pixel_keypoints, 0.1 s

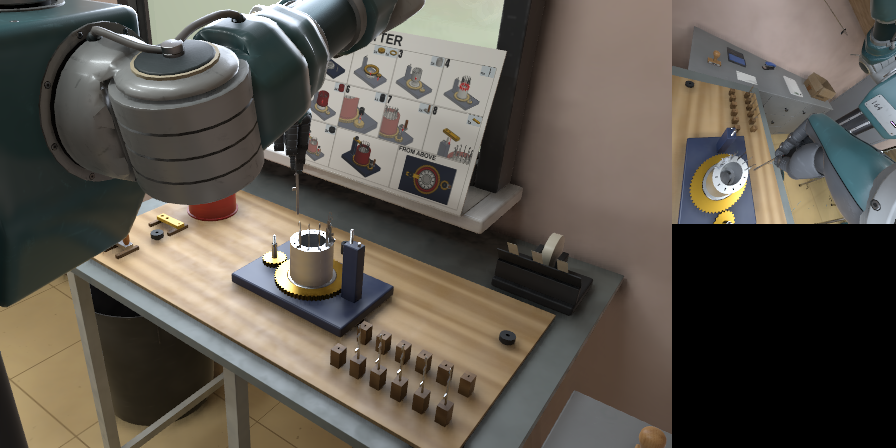R -64 -96 953, -2 93 37, 25 36 -90, 0, tips 15 42 124, 19 52 126, 6 45 62, -10 42 56, -22 42 51. Base. Camera 636, 4 -88 -48

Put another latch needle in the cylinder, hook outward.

R458314510458423510460428510t503514494i500486495m500499501r500500500l500500500 B500500500
